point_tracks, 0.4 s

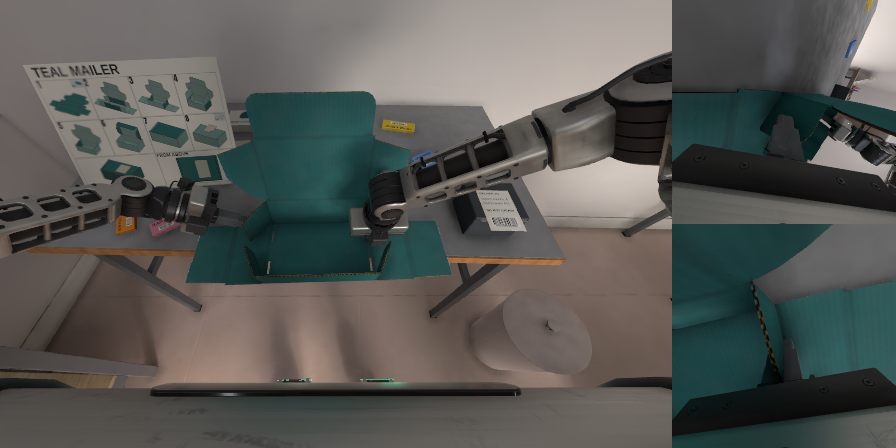R 83 31 586, -1 37 93, 100 -3 2, 2. L -209 -4 568, 81 23 54, 57 -53 -63, 0. Base. Head 0 56. Camera 520, 0 -56 -83
0: (378.3, 216.3, 0.475)
1: (364.9, 236.2, 0.586)
2: (374.2, 236.0, 0.586)
10: (185.6, 207.8, 0.503)
11: (246.1, 219.1, 0.562)
12: (243.2, 223.6, 0.575)
base: (0.000, 0.000, 0.000)
head: (-0.002, 0.978)

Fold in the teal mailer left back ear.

0: (378.2, 217.8, 0.479)
1: (365.9, 237.3, 0.590)
2: (374.3, 237.1, 0.590)
10: (189.8, 216.9, 0.491)
11: (251.3, 223.4, 0.555)
12: (248.2, 228.5, 0.567)
